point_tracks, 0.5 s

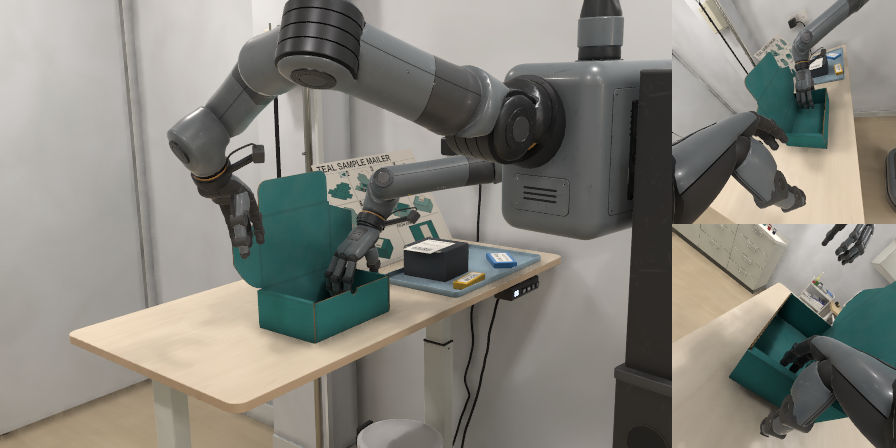R 49 141 1593, 3 98 20, -70 16 -70, 76, tips 17 -1 123, 28 91 125, 6 91 125, -17 91 121. L -148 32 1261, 21 96 19, -7 20 -98, 70, tips 17 -3 124, 28 -90 125, 6 -90 125, -16 -90 121. Base. Camera 1392, -3 -98 -21
0: (356.8, 234.2, 1.569)
1: (372.8, 284.0, 1.627)
2: (342.6, 293.9, 1.559)
3: (0.017, -0.001, 0.123)
4: (0.028, 0.091, 0.125)
5: (0.006, 0.091, 0.125)
6: (-0.017, 0.091, 0.121)
10: (231.6, 173.3, 1.239)
11: (243.0, 248.3, 1.217)
12: (252.8, 236.1, 1.305)
13: (0.017, -0.003, 0.124)
14: (0.028, -0.090, 0.125)
15: (0.006, -0.090, 0.125)
16: (-0.016, -0.090, 0.121)
base: (0.000, 0.000, 0.000)

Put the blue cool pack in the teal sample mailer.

0: (358.7, 211.5, 1.560)
1: (374.4, 262.4, 1.617)
2: (344.7, 271.3, 1.551)
3: (0.017, 0.002, 0.123)
4: (0.027, 0.092, 0.124)
5: (0.006, 0.092, 0.125)
6: (-0.016, 0.091, 0.121)
10: (231.6, 173.4, 1.239)
11: (243.0, 248.5, 1.217)
12: (252.8, 236.2, 1.305)
13: (0.017, -0.004, 0.123)
14: (0.027, -0.090, 0.125)
